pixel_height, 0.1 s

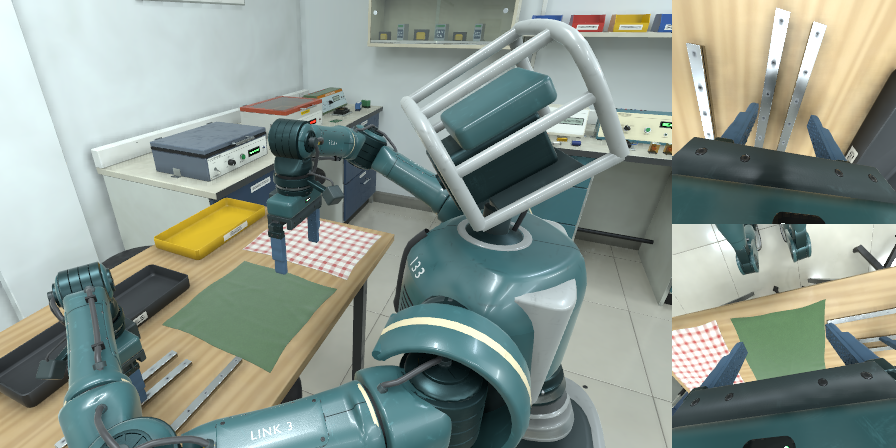R -71 375 619, 0 100 0, -42 0 -91, 110. L -359 542 455, 0 100 2, -87 -1 49, 69. Base. Camera 578, 0 46 89, 100 0 0

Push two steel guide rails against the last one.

R297249202 L124387035500500500503 B500500500
